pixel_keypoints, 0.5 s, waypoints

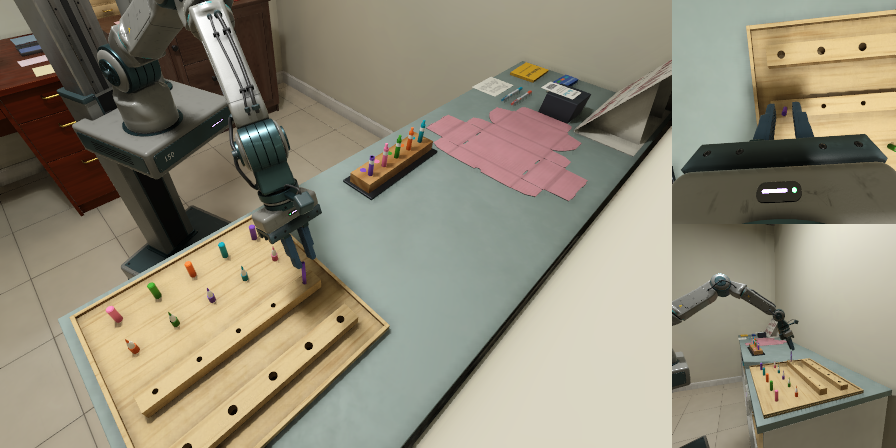R -62 63 660, 24 83 50, -73 49 -47, 22. Camera 657, 2 -68 -73

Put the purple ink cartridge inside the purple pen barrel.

R448478529
